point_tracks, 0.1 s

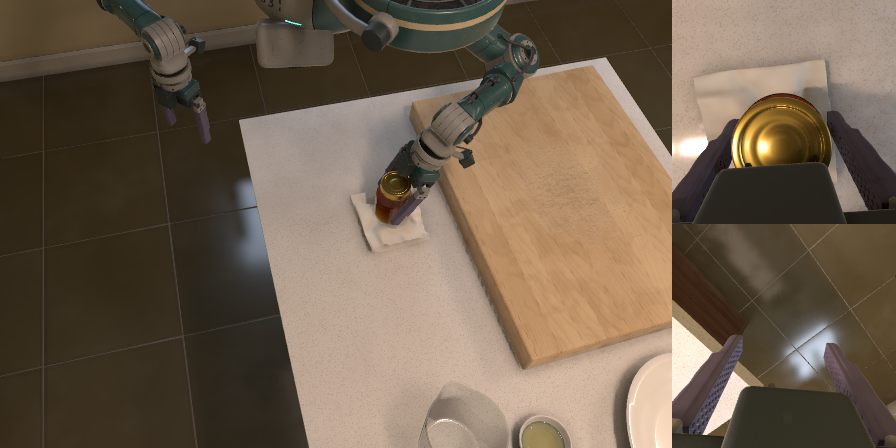R -298 -194 1213, -2 52 86, -85 -45 25, 77. L 107 -47 1182, -39 53 75, -23 -85 48, 80. Camera 1029, 2 -51 -86
0: (175.2, 84.4, 1.111)
1: (206.6, 137.0, 1.201)
2: (168.4, 117.0, 1.226)
10: (419.7, 162.4, 1.091)
11: (382.6, 178.6, 1.205)
12: (396.6, 220.8, 1.158)

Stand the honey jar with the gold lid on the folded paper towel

0: (175.2, 84.5, 1.111)
1: (206.6, 137.0, 1.201)
2: (168.5, 117.1, 1.226)
10: (419.7, 162.5, 1.091)
11: (382.6, 178.9, 1.206)
12: (396.6, 221.0, 1.158)
